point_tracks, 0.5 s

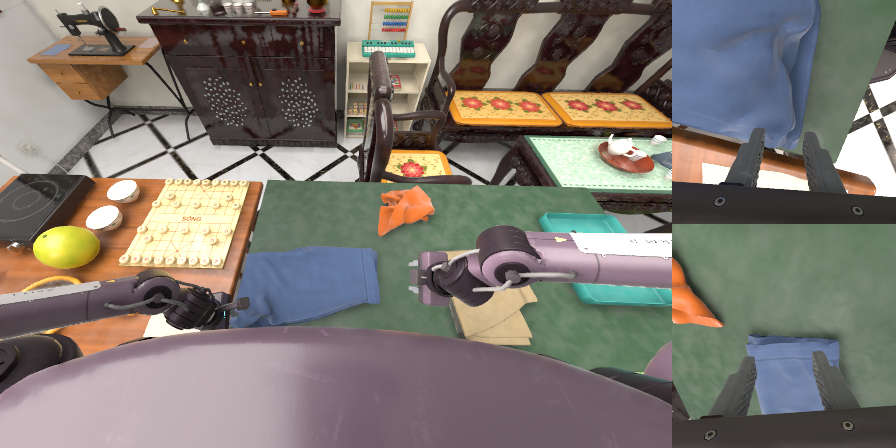R 204 137 586, -9 19 98, -6 98 -20, 50. L -293 282 640, 5 52 85, 16 84 -52, 34. Base. Head 2 58. Camera 1519, 0 -53 -84
0: (437.7, 277.3, 0.469)
1: (413.0, 261.8, 0.593)
2: (413.2, 289.3, 0.579)
10: (210.4, 314.3, 0.538)
11: (231.7, 332.0, 0.626)
12: (233.2, 311.8, 0.654)
base: (0.000, 0.000, 0.000)
head: (0.037, 1.004)

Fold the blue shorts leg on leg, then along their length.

0: (438.0, 277.7, 0.469)
1: (413.2, 262.0, 0.593)
2: (413.4, 289.5, 0.579)
10: (219.9, 316.2, 0.570)
11: (236.3, 333.7, 0.657)
12: (238.1, 314.3, 0.686)
head: (0.038, 1.004)
